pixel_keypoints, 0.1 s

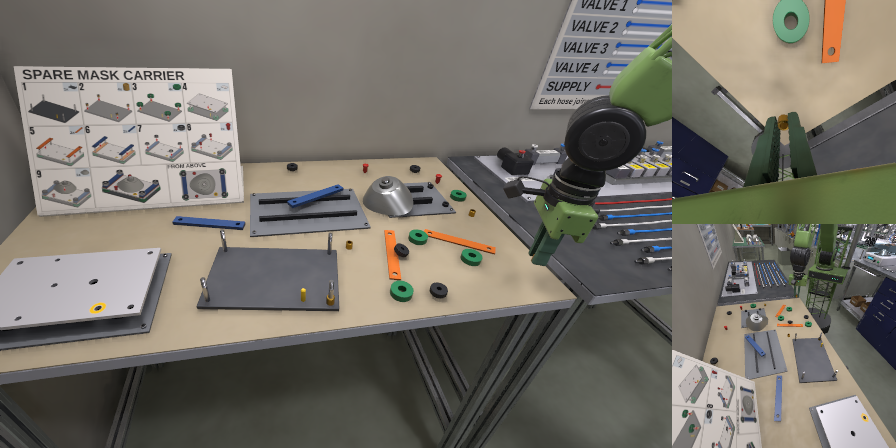R 363 68 622, -5 81 58, 21 -56 80, 13. Base. Camera 446, 6 -81 -58

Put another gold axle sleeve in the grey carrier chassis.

R701450504676541512674531496 B500500500
